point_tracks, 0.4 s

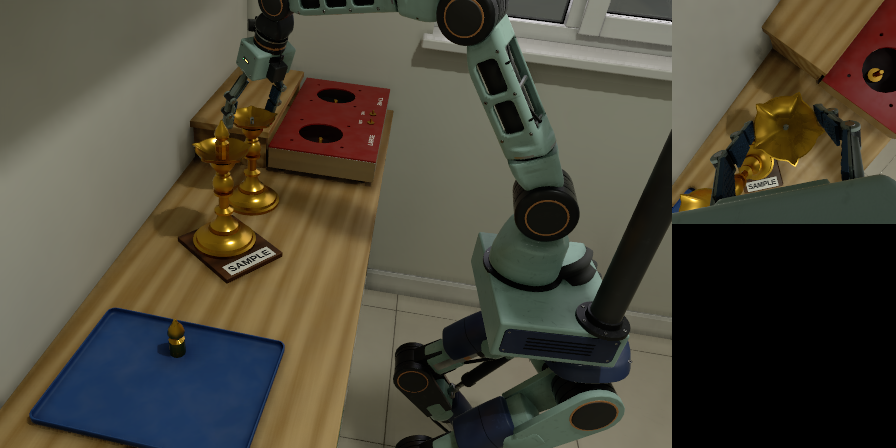R -186 -237 1239, -32 61 73, 73 -34 60, 99. Base. Camera 739, 9 -82 -57
0: (261.3, 68.4, 1.152)
1: (225.7, 119.7, 1.203)
2: (270.8, 107.3, 1.275)
base: (0.000, 0.000, 0.000)

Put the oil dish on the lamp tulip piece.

0: (261.3, 68.4, 1.152)
1: (220.4, 121.1, 1.195)
2: (275.5, 106.0, 1.283)
